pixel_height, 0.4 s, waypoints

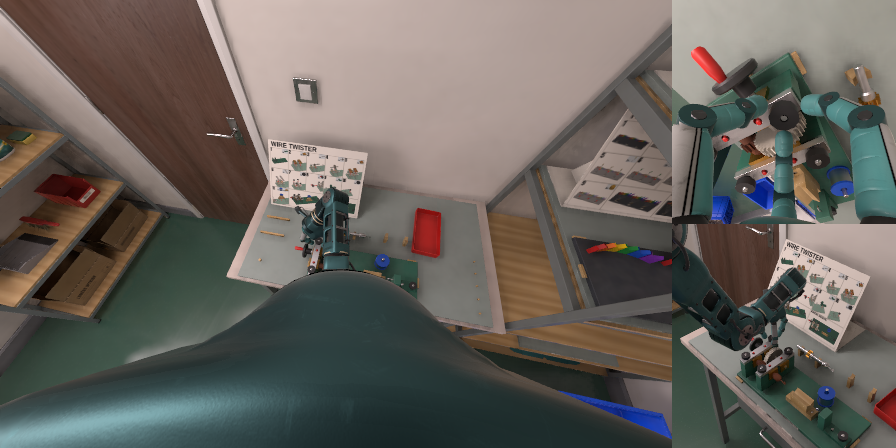R -67 784 378, 1 100 0, 96 0 30, 36, tips 0 -26 152, 23 13 152, -23 13 152. Base. Camera 912, 0 87 50, 100 0 0

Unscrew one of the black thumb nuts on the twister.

R318239128500584500501t500500500i500500500m500500500 B500500500
